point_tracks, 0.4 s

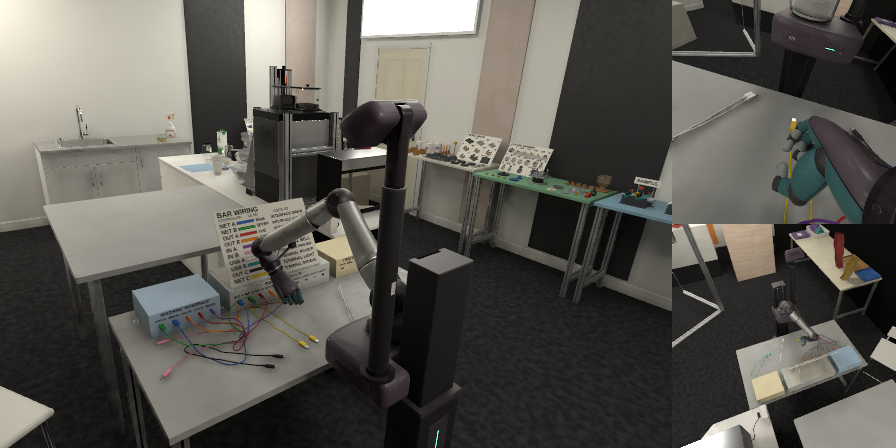R -143 282 1559, 23 76 61, 55 42 -73, 8, tips 17 31 106, 18 63 108, 6 44 74, -10 40 66, -21 39 59. Base. Camera 901, 4 -94 -34
0: (286.4, 277.4, 1.486)
1: (294.5, 297.4, 1.570)
2: (298.1, 301.5, 1.549)
3: (0.017, 0.031, 0.106)
4: (0.018, 0.063, 0.108)
5: (0.006, 0.044, 0.074)
6: (-0.010, 0.040, 0.066)
7: (-0.021, 0.039, 0.059)
base: (0.000, 0.000, 0.000)

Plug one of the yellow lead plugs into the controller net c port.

0: (284.9, 280.6, 1.488)
1: (299.3, 304.0, 1.548)
2: (299.2, 308.5, 1.523)
3: (0.016, 0.030, 0.106)
6: (-0.010, 0.041, 0.065)
base: (0.000, 0.000, 0.001)
